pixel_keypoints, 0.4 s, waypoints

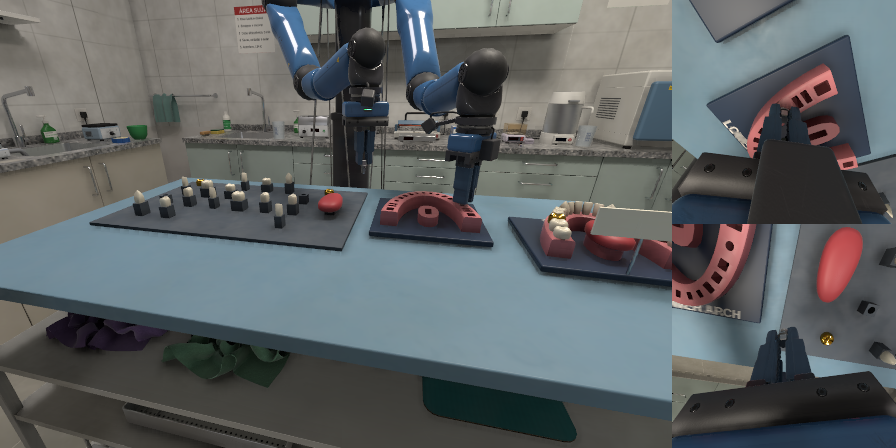R 65 -153 723, 1 92 38, -99 6 -14, 11. L 256 -56 624, 1 92 38, -76 25 -60, 11. Base. Camera 1151, 0 -92 -38

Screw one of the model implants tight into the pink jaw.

R528319501531401500522400502 L635365501621456519630457484 B500500500
